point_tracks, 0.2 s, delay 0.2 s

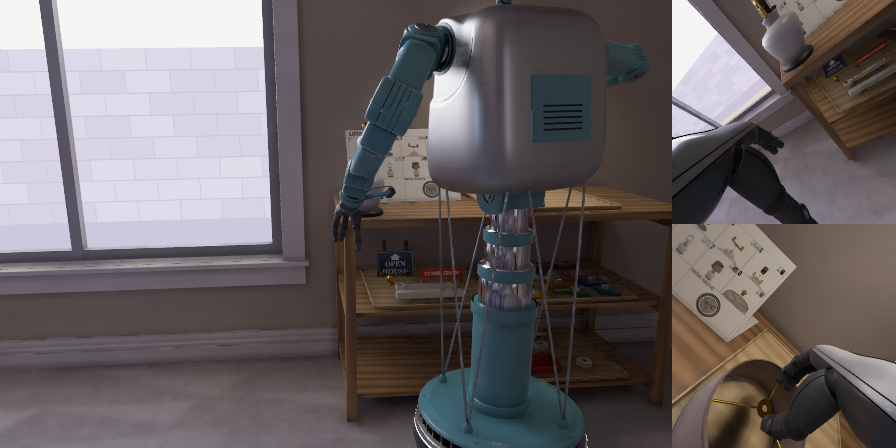R 633 -223 1833, 2 98 21, -7 -21 97, 46, tips 15 16 125, 24 77 126, 6 77 125. L 33 49 1408, 2 98 22, 40 19 -90, 96, tips 15 12 123, 21 -106 124, 4 -106 125. Base. Camera 1097, -2 -98 -22
0: (517.4, 124.6, 1.808)
1: (519.4, 160.3, 1.801)
2: (511.7, 158.6, 1.866)
3: (0.015, 0.016, 0.125)
4: (0.024, 0.077, 0.126)
5: (0.006, 0.077, 0.125)
10: (346.7, 197.3, 1.382)
11: (356.9, 246.2, 1.356)
12: (338.6, 236.7, 1.460)
13: (0.015, 0.012, 0.123)
14: (0.021, -0.106, 0.124)
15: (0.004, -0.106, 0.125)
base: (0.000, 0.000, 0.000)

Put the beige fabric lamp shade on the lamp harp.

0: (517.7, 126.4, 1.810)
1: (519.8, 162.0, 1.803)
2: (512.0, 160.2, 1.868)
4: (0.024, 0.077, 0.125)
10: (346.8, 197.4, 1.382)
11: (356.9, 246.3, 1.356)
12: (338.6, 236.7, 1.460)
